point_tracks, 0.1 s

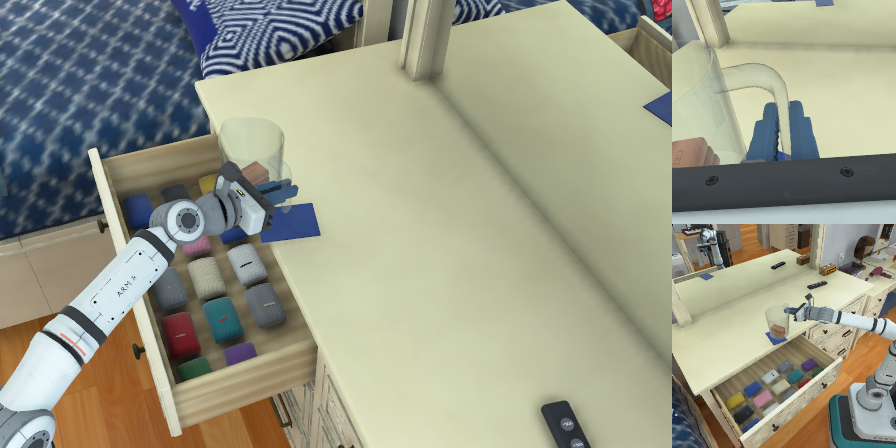R -86 -63 1201, 73 -28 63, 64 60 -47, 9. Camera 1310, 6 -66 -75
0: (230.9, 205.4, 1.126)
1: (281.7, 182.9, 1.208)
2: (291.7, 192.4, 1.195)

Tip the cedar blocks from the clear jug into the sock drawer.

0: (208.7, 203.5, 1.128)
1: (265.9, 185.5, 1.204)
2: (271.8, 192.6, 1.194)
